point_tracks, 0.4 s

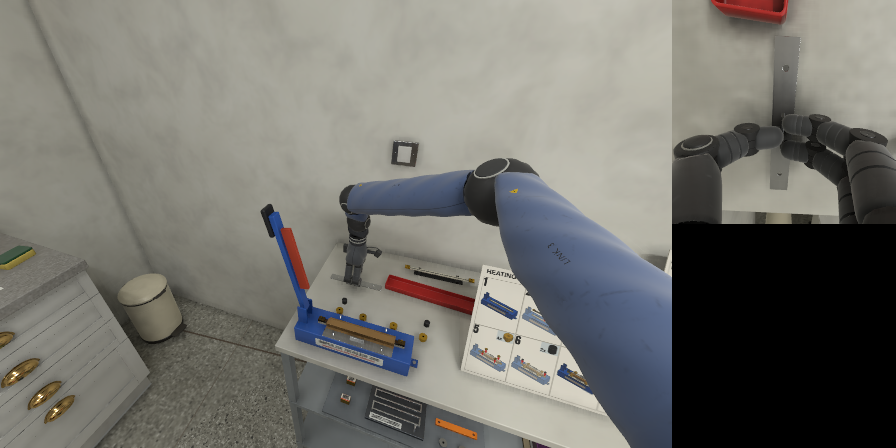R 75 208 1065, 1 84 54, -34 51 -79, 0, tips 0 -13 158, 15 7 160, -15 8 160. Camera 767, 0 -84 -54
0: (356.0, 253.4, 1.000)
1: (355.7, 276.6, 1.073)
2: (354.2, 280.1, 1.057)
3: (0.000, -0.013, 0.158)
4: (0.015, 0.007, 0.160)
5: (-0.015, 0.008, 0.160)

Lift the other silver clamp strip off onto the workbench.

0: (356.0, 253.3, 0.999)
1: (356.2, 275.4, 1.078)
2: (353.6, 281.3, 1.051)
3: (0.000, -0.019, 0.158)
4: (0.015, 0.017, 0.160)
5: (-0.015, 0.017, 0.160)
